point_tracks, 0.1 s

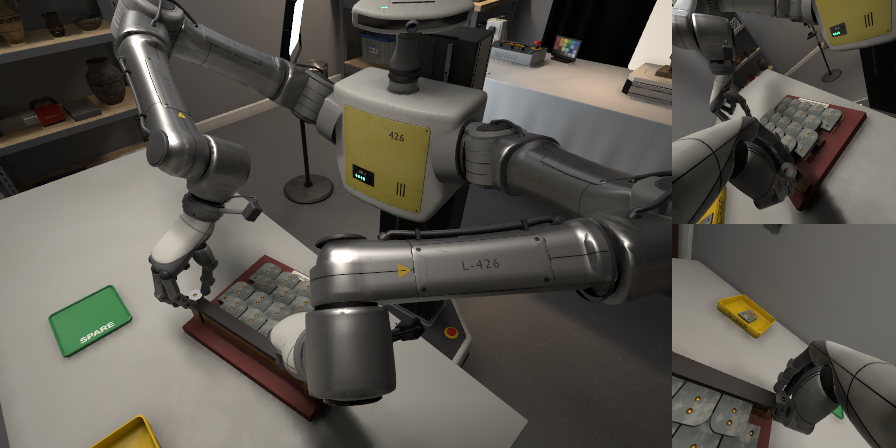R -242 121 658, 3 77 64, -73 45 -51, 16, tips 16 34 134, 26 64 135, 8 68 136, -11 47 60. L -33 210 543, 3 76 64, 59 51 -63, 15, tips 16 -37 133, 26 -70 136, 5 -66 135, -11 -47 60. Base. Camera 589, -4 -77 -64
0: (173.7, 242.0, 0.581)
1: (204.0, 287.8, 0.667)
2: (184.8, 299.3, 0.648)
3: (0.016, 0.034, 0.134)
4: (0.026, 0.064, 0.135)
5: (0.008, 0.068, 0.136)
6: (-0.011, 0.047, 0.060)
10: (305.0, 319.7, 0.466)
11: (318.6, 379.8, 0.532)
12: (305.1, 361.6, 0.554)
13: (0.016, -0.037, 0.133)
14: (0.026, -0.070, 0.136)
15: (0.005, -0.066, 0.135)
16: (-0.011, -0.047, 0.060)
base: (0.000, 0.000, 0.000)

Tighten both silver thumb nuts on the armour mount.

0: (173.1, 241.9, 0.582)
1: (202.9, 287.8, 0.668)
2: (184.8, 298.6, 0.651)
3: (0.016, 0.034, 0.133)
4: (0.026, 0.063, 0.135)
5: (0.007, 0.069, 0.136)
6: (-0.011, 0.046, 0.060)
10: (305.7, 319.4, 0.465)
11: (319.6, 379.9, 0.531)
12: (305.9, 361.4, 0.554)
13: (0.016, -0.036, 0.133)
14: (0.026, -0.071, 0.135)
15: (0.006, -0.067, 0.135)
